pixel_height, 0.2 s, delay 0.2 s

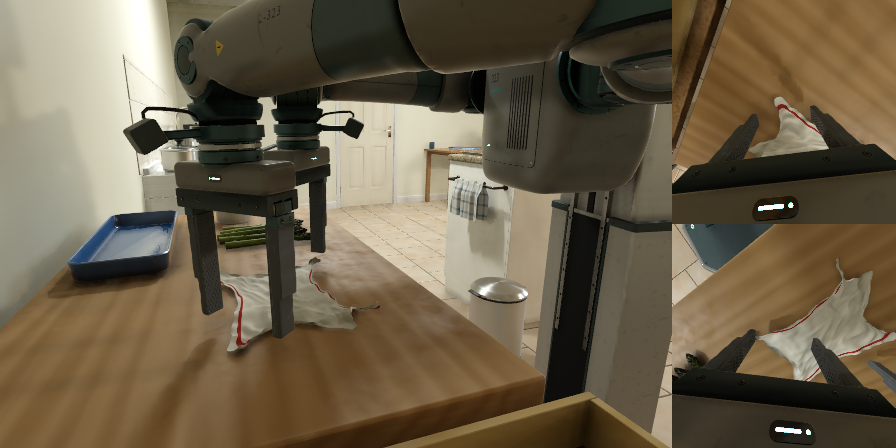R -56 199 596, 0 100 0, -38 0 -92, 105. L -104 200 405, 1 100 0, -85 1 53, 97. Base. Camera 235, 0 24 97, 100 2 0

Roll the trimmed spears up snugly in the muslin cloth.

R308261035500471499492 L243308033500532500495 B500500500
